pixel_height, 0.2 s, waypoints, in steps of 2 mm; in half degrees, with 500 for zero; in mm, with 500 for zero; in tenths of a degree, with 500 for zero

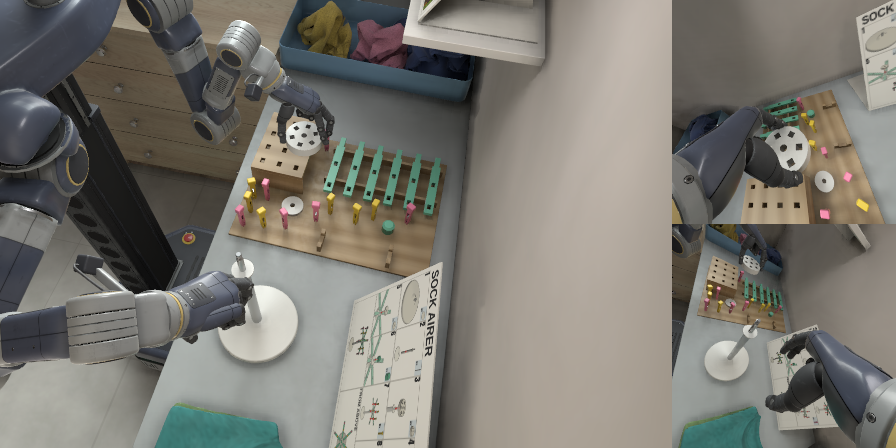R -157 724 270, 0 100 -1, 70 0 71, 70, tips 15 4 125, 24 89 126, 6 89 125, -10 40 66, -21 39 60. L -44 853 727, 2 98 -21, -100 1 -5, 75, tips 15 -3 125, 23 -94 128, 6 -92 126, -10 -43 56, -22 -42 51. Base. Camera 1893, 3 86 51, 100 -3 0

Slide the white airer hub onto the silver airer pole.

R214315585500500500501t500500500i500500500m500500500r500500500l500500500 L303142526500514500484t501480500i500500500m500513499r500500500l501501501 B500500500
